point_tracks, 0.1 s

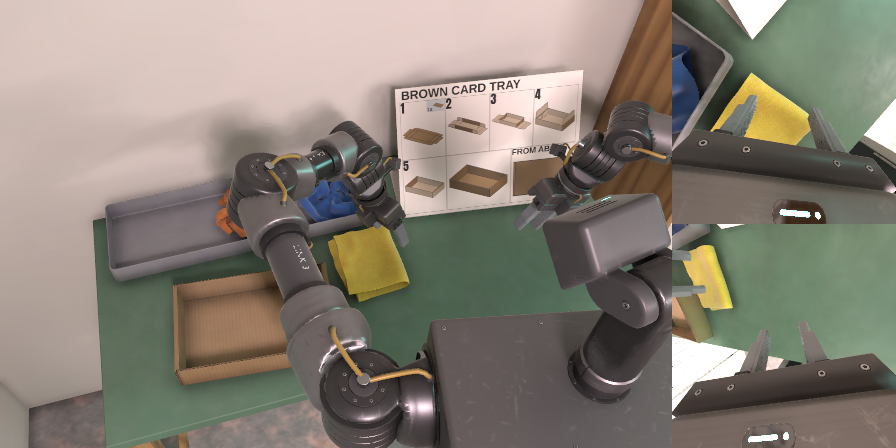R 393 -2 1326, -41 58 71, 85 -3 52, 41. L 117 16 1405, 34 57 75, 62 46 -63, 72. Base. Camera 1203, -2 -61 -79
0: (566.8, 185.4, 1.242)
1: (517.4, 222.3, 1.310)
2: (538.3, 221.5, 1.342)
10: (372.9, 196.9, 1.315)
11: (404.0, 240.6, 1.376)
12: (375.3, 220.5, 1.434)
base: (0.000, 0.000, 0.000)

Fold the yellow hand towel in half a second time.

0: (566.8, 185.3, 1.242)
1: (517.4, 222.2, 1.311)
2: (538.3, 221.4, 1.342)
10: (377.2, 198.1, 1.314)
11: (405.9, 240.5, 1.380)
12: (374.3, 224.2, 1.430)
